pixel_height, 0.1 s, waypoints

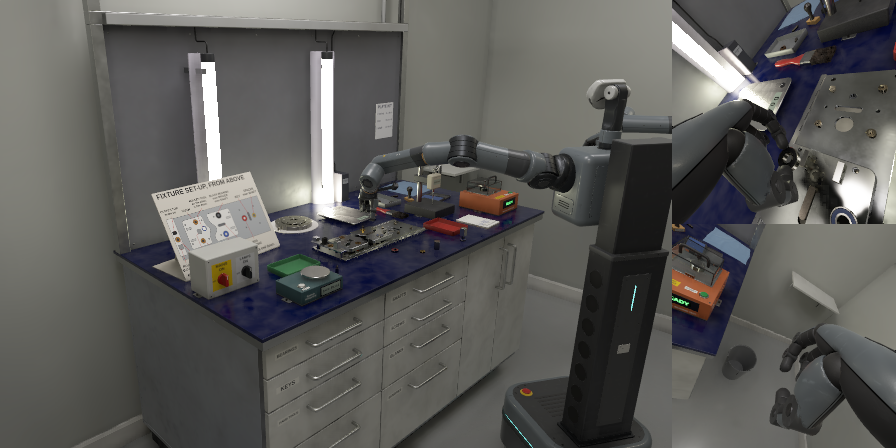R 1112 481 2334, -1 100 0, -41 -1 91, 10, tips 17 28 108, 26 65 109, 6 44 75, -13 40 67. L 139 654 2022, 3 100 1, 12 0 -99, 11, tips 17 -26 108, 25 -63 110, 6 -45 64, -13 -42 57. Base. Camera 733, 0 32 95, 100 0 0

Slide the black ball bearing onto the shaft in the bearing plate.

R591158252500500500501t499500500i500500500m500500500r500500500 L365218076500496501489t502490495i499511494m500500500r500500500 B500500500
